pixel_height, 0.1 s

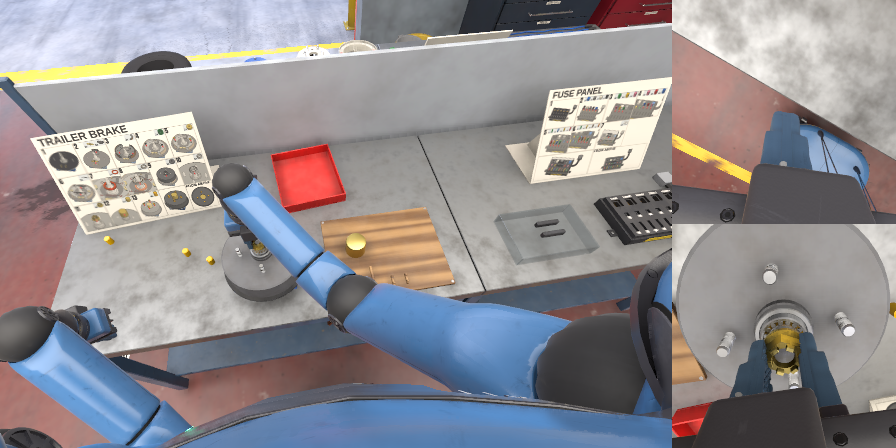R -196 692 393, 0 100 0, -98 0 -18, 26. L -476 683 169, -14 96 24, 87 0 50, 0. Base. Camera 850, 0 84 54, 100 0 0

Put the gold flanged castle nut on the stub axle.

R257241152500500500485 L107331167 B500500500
